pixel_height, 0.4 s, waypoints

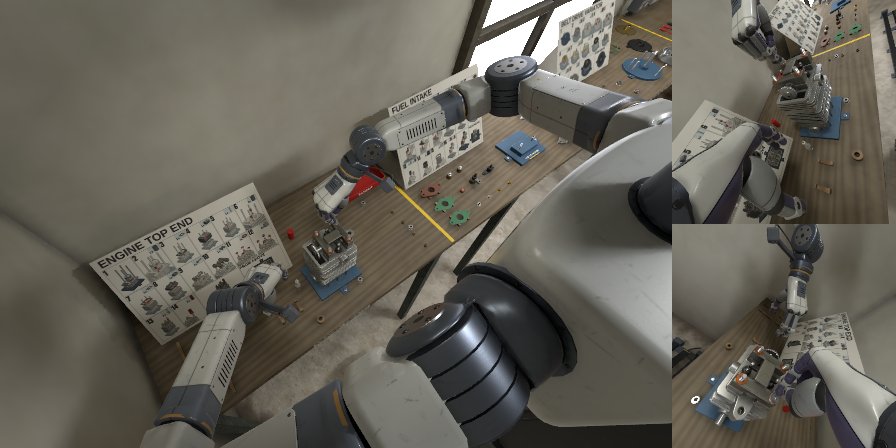R -11 719 473, -1 100 0, -82 -1 -57, 0, tips 10 55 117, 18 47 122, 6 45 63, -10 42 57, -21 41 51. L -152 781 295, 0 100 0, -22 0 -98, 81, tips 15 2 124, 24 -95 125, 6 -95 125, -10 -40 66, -21 -39 59. Base. Camera 950, 0 84 54, 100 0 0

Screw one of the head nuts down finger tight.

R334219225500568499500t508513493i504478487m500500500r500501499l500500500 L275292170500500500501t500500500m500500500r500500499l501501500 B500500500
